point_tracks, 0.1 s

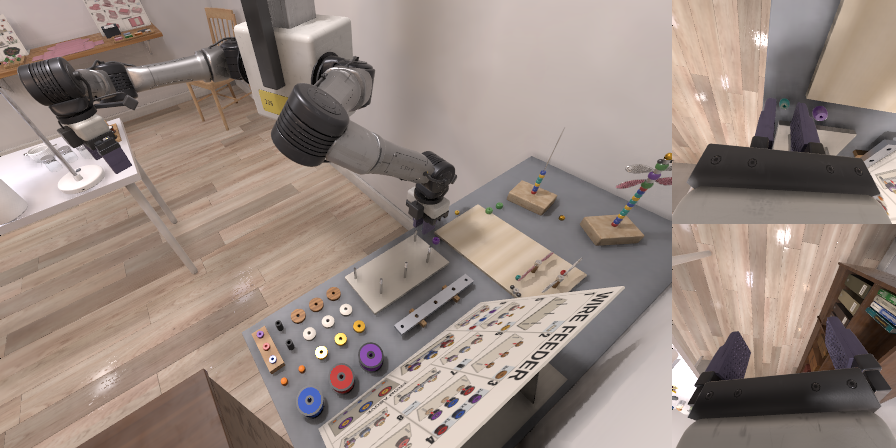R -519 -151 715, 10 68 72, 79 39 -48, 94. L 234 1 825, 10 68 72, 55 57 -61, 21. Base. Camera 1450, -10 -68 -72
0: (72.4, 107.5, 0.628)
1: (98.9, 150.2, 0.742)
2: (120.8, 164.7, 0.688)
10: (428.5, 188.8, 0.738)
11: (428.8, 227.8, 0.812)
12: (417.6, 218.9, 0.838)
base: (0.000, 0.000, 0.000)

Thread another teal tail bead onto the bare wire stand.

10: (427.9, 192.3, 0.746)
11: (428.3, 230.6, 0.820)
12: (417.2, 221.7, 0.846)
